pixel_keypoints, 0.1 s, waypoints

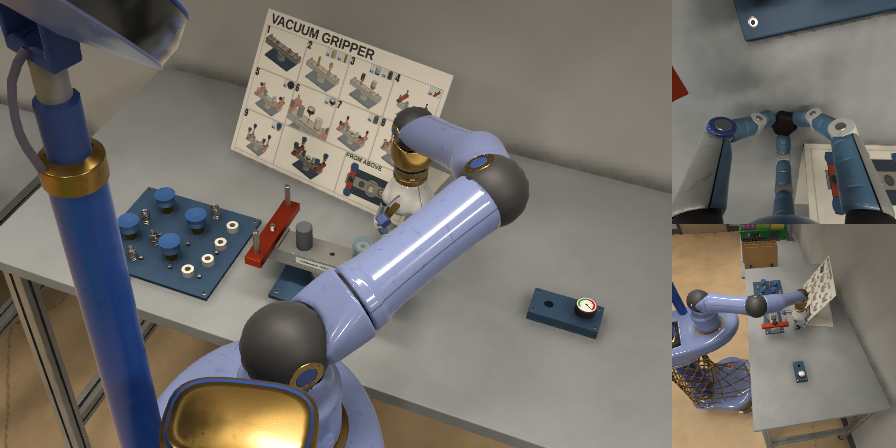R 127 27 1612, -1 73 68, -46 -61 65, 24, tips 0 -20 146, 16 10 146, -19 10 146. Base. Camera 1145, 1 -73 -68

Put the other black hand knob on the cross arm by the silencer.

R572442496570523499563509493t500507497i491493496m512495495 B500500500
